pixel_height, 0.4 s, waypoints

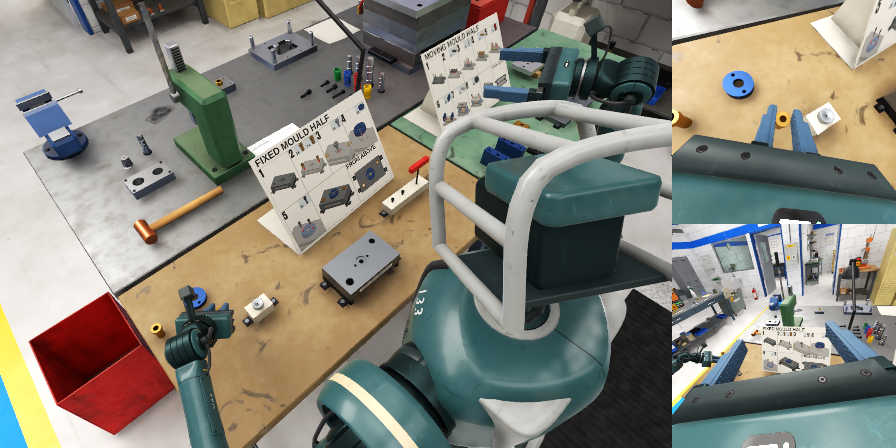R 287 415 691, -88 16 45, 44 -8 89, 110. L -301 861 454, -2 67 74, 100 0 3, 21. Base. Camera 948, -2 77 63, 100 3 0

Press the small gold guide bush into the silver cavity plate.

R498071533 L220303100500503500490 B500500500
